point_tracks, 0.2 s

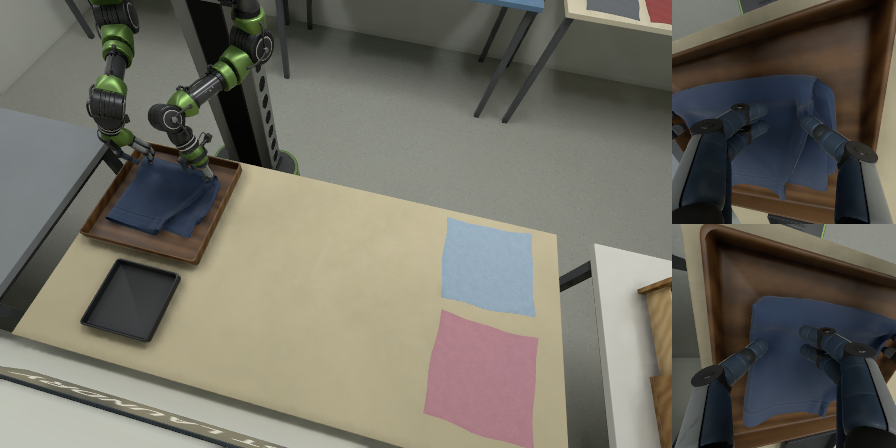R -640 -213 1153, 21 46 86, 98 -11 -18, 34, tips 0 -27 146, 12 25 147, -12 25 147. L -450 -166 1136, -25 35 91, 83 56 1, 35, tips 0 27 145, 12 -26 147, -12 -25 147. Base. Camera 1016, 3 -47 -88
0: (114.0, 134.1, 1.049)
1: (134.4, 159.7, 1.158)
2: (148.8, 157.4, 1.148)
3: (0.000, -0.027, 0.146)
4: (0.012, 0.025, 0.147)
5: (-0.012, 0.025, 0.147)
10: (192.4, 152.7, 1.027)
11: (204.1, 176.9, 1.136)
12: (190.0, 167.3, 1.135)
13: (0.000, 0.027, 0.145)
14: (0.012, -0.026, 0.147)
15: (-0.012, -0.025, 0.147)
base: (0.000, 0.000, 0.000)

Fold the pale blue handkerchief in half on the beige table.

0: (108.7, 131.9, 1.032)
1: (130.6, 158.4, 1.140)
2: (145.2, 154.5, 1.132)
10: (189.9, 151.4, 1.008)
11: (201.2, 176.0, 1.117)
12: (188.1, 165.1, 1.118)
14: (0.012, -0.025, 0.147)
